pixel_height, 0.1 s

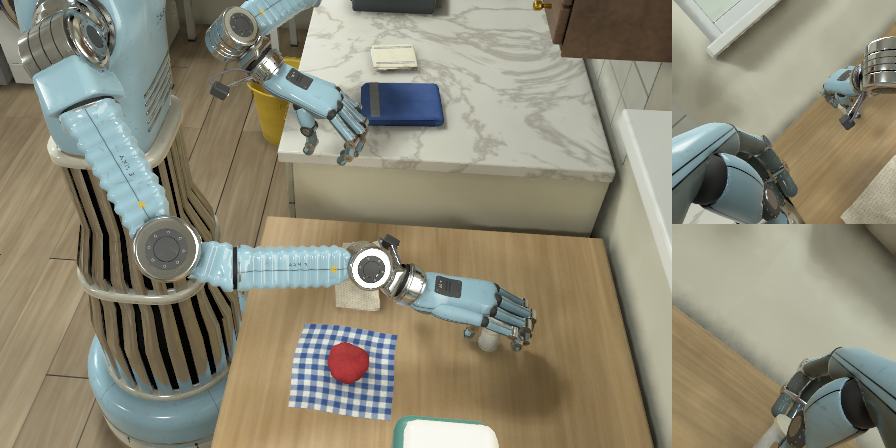R 248 902 662, 27 96 -5, 94 -28 -18, 56, tips 16 53 128, 25 125 128, 7 126 127, -12 126 123, -28 128 107. L -19 742 921, 0 100 0, -95 0 31, 45, tips 16 -58 128, 25 -119 127, 6 -120 127, -11 -120 122, -28 -123 106. Camera 939, 0 71 71, 100 0 0

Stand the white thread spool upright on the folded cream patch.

R490329034500500500501t500500500i500500500m500500500r500500500l500500500 L325150197500500500499t500500499i500500500m500500499r500500500l500500500
